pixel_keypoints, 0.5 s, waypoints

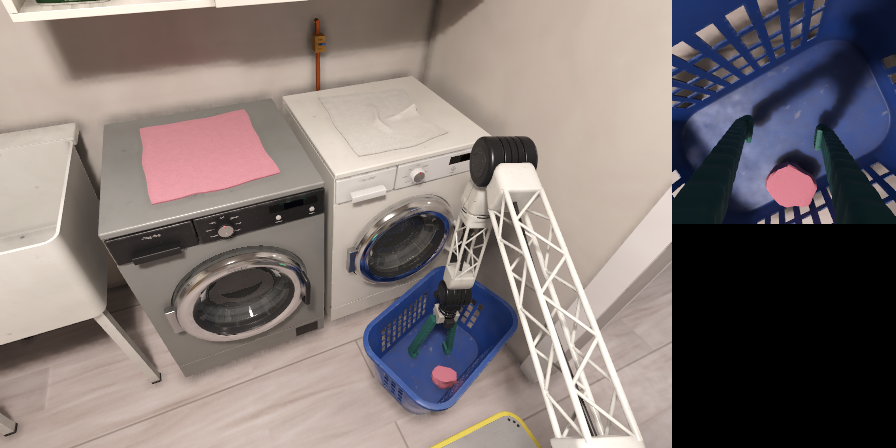R 394 527 1552, -3 71 70, 99 -7 11, 119. Camera 1518, 3 -71 -70

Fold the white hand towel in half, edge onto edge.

R610623403583652407622647409
